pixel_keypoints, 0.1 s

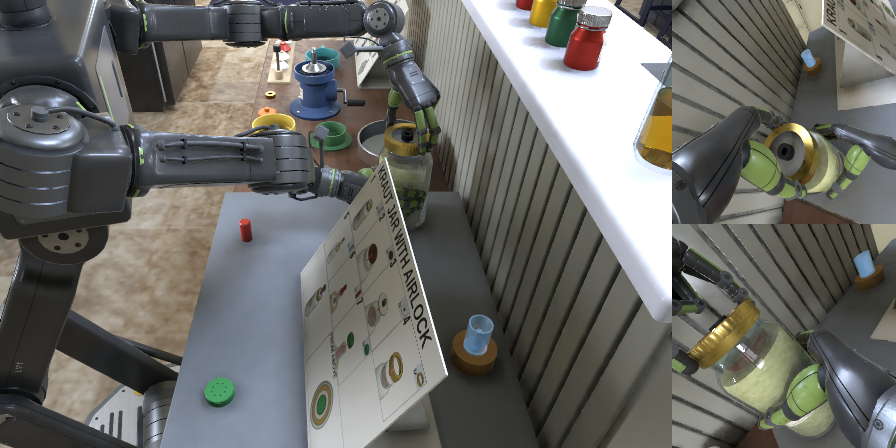R 136 -89 1110, 79 -17 59, 58 52 -63, 96, tips 15 -13 122, 21 109 122, 5 108 125, -12 107 122, -28 102 104. L 142 -174 1041, 1 77 64, -59 -52 62, 88, tips 15 5 124, 23 -98 126, 7 -98 125, -10 -43 56, -22 -42 51. Base. Camera 1540, 0 -77 -64

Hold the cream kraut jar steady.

R520447500547418498580455502t496518502i500480505m501485501r500490502l500500500 L576284502556354499584385505t500484502i499510501m501508500r500501500l501501500 B500500500
